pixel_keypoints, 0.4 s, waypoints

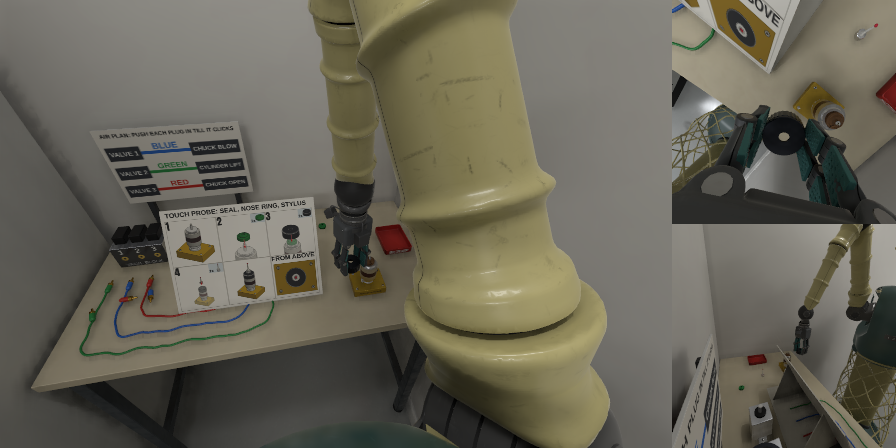R 39 97 755, 0 77 64, 85 -33 40, 47. Base. Head -40 40. Camera 738, 0 -77 -64

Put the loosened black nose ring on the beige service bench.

R504524485492570513513578460 B500500501 E501500
